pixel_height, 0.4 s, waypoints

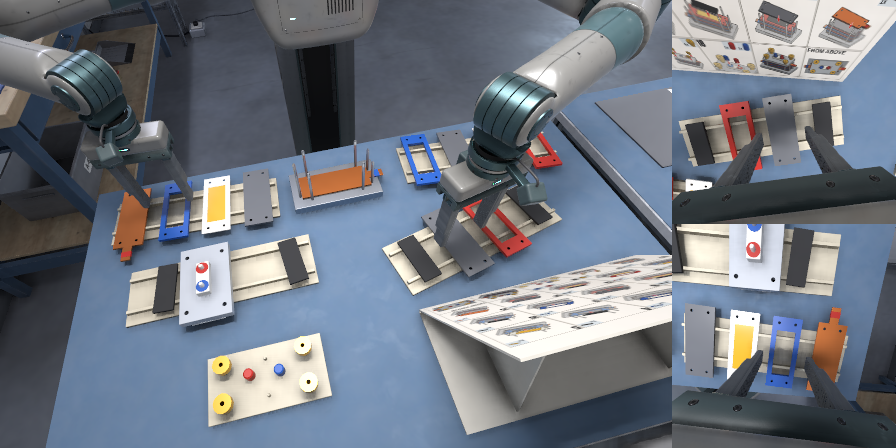R -374 542 454, 0 100 0, -99 0 -17, 76. L 198 544 357, 0 100 0, -90 0 -43, 76. Base. Camera 603, -4 82 57, 100 5 0

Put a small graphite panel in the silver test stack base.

R166195062 L456237025500499500500 B500500500
